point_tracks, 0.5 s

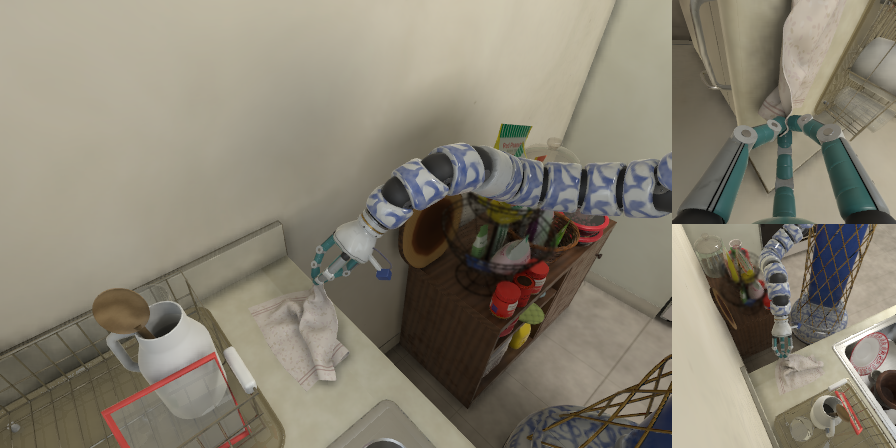R -32 111 783, -63 69 35, -74 -41 -54, 1, tips 0 -4 148, 8 7 147, -9 6 147. Camera 1573, -4 -77 -64
0: (357.4, 237.2, 0.741)
1: (323.6, 277.5, 0.789)
2: (316.0, 274.2, 0.777)
3: (0.000, -0.004, 0.148)
4: (0.008, 0.007, 0.147)
5: (-0.009, 0.006, 0.147)

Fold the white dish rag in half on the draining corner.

0: (321.0, 232.8, 0.712)
1: (304.6, 277.9, 0.781)
2: (278.8, 269.9, 0.756)
3: (0.000, 0.026, 0.126)
4: (-0.026, -0.015, 0.116)
5: (0.025, -0.015, 0.117)
